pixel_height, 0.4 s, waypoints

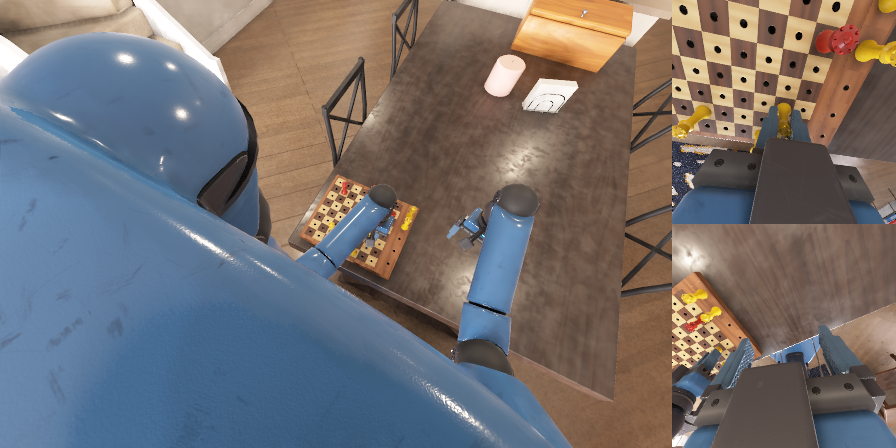R 356 706 290, 0 100 0, 72 0 -69, 94. L 118 845 385, 0 100 0, 89 0 -46, 19. Camera 911, 0 89 45, 100 0 0

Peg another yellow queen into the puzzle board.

L371234059500500500481
